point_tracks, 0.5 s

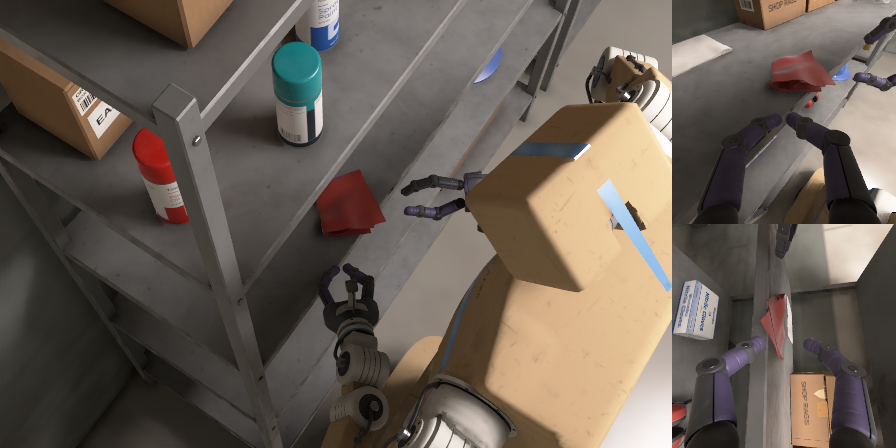R 136 -42 1760, -99 13 7, -13 -53 -84, 45, tips 0 -31 146, 0 31 147. L 10 83 1712, -14 -61 78, 99 -13 7, 4, tips 0 11 146, 0 -10 147. Camera 2578, 0 -40 -91
0: (476.5, 191.0, 1.752)
1: (411.3, 209.7, 1.788)
2: (408.8, 189.8, 1.733)
3: (0.000, -0.031, 0.146)
4: (0.000, 0.031, 0.147)
10: (351.0, 317.2, 1.618)
11: (347.5, 269.6, 1.712)
12: (334.1, 271.4, 1.711)
13: (0.000, 0.011, 0.146)
14: (0.000, -0.010, 0.147)

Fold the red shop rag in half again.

0: (469.8, 206.7, 1.793)
1: (404.3, 220.4, 1.820)
2: (405.9, 205.6, 1.761)
3: (0.000, -0.032, 0.146)
10: (359.2, 304.3, 1.633)
11: (354.3, 257.8, 1.728)
12: (341.1, 259.9, 1.726)
13: (0.000, 0.011, 0.147)
